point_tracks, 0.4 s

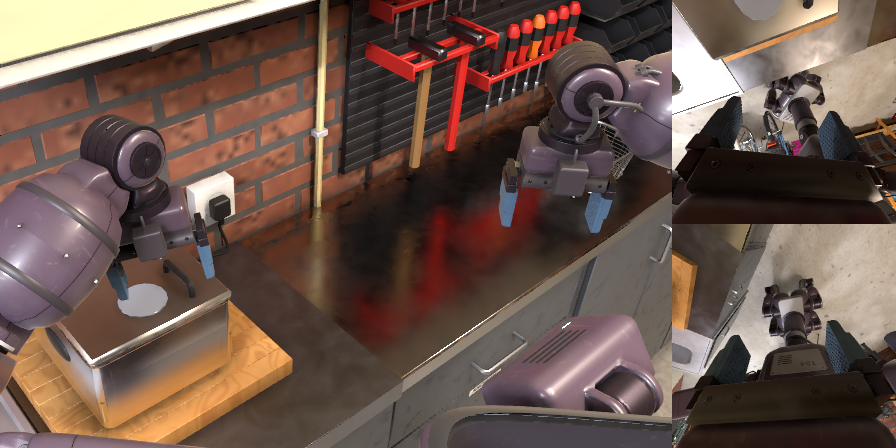R 257 -13 917, -4 80 60, 100 7 -3, 94. L -208 59 927, 12 79 60, 96 -24 13, 94. Camera 1848, 4 -80 -60
0: (571.9, 124.7, 0.844)
1: (501.4, 208.4, 0.918)
2: (596.6, 215.2, 0.915)
10: (136.1, 191.1, 0.854)
11: (209.6, 259.7, 0.934)
12: (116.8, 283.3, 0.919)

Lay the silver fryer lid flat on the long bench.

0: (572.2, 123.8, 0.844)
1: (501.7, 207.6, 0.918)
2: (596.9, 214.5, 0.915)
10: (142.7, 184.9, 0.892)
11: (212.3, 249.1, 0.975)
12: (124.2, 276.8, 0.952)
